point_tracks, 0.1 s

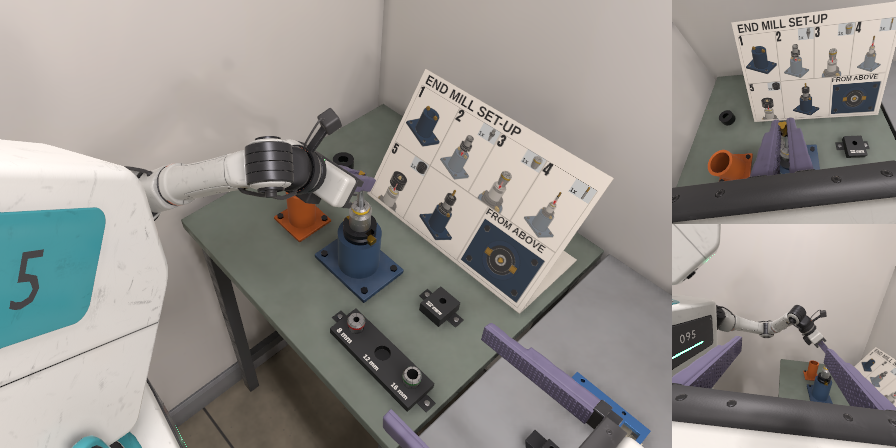R 107 149 529, -65 -53 55, 76 -49 42, 128. L 46 -74 952, 52 2 85, 73 52 -45, 11. Camera 918, -1 -65 -76
0: (556.1, 477.7, 0.463)
1: (391.4, 429.4, 0.498)
2: (496.8, 334.8, 0.561)
10: (324.5, 173.6, 0.849)
11: (368.7, 184.4, 0.945)
12: (355.3, 175.7, 0.959)

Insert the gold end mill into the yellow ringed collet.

0: (556.2, 477.6, 0.463)
1: (391.5, 429.3, 0.498)
2: (496.9, 334.7, 0.561)
10: (324.7, 175.3, 0.854)
11: (366.2, 184.5, 0.952)
12: (357.5, 178.8, 0.961)
